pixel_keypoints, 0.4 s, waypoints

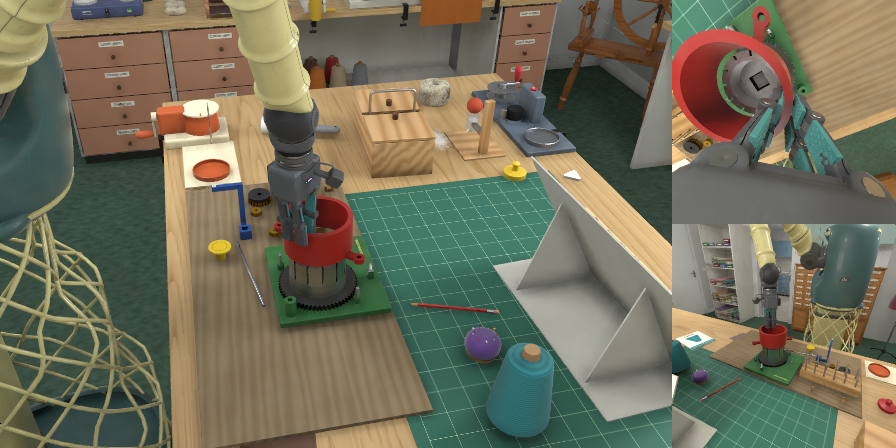R -67 11 1219, 2 80 61, -55 51 -66, 14. Base. Camera 919, 0 -81 -58

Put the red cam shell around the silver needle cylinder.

R457429502467506501457517505 B500500500
